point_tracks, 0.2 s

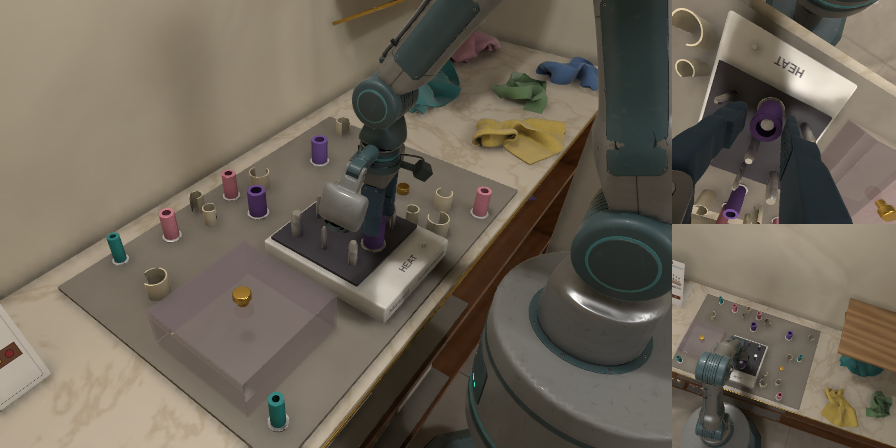R 62 5 934, -4 76 65, -45 56 -69, 46. Camera 727, 1 -76 -65
0: (376.8, 169.1, 0.857)
1: (378.3, 215.6, 0.957)
2: (362.9, 236.9, 0.911)

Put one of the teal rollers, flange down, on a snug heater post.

0: (373.7, 160.4, 0.825)
1: (375.7, 209.4, 0.926)
2: (359.4, 231.1, 0.880)
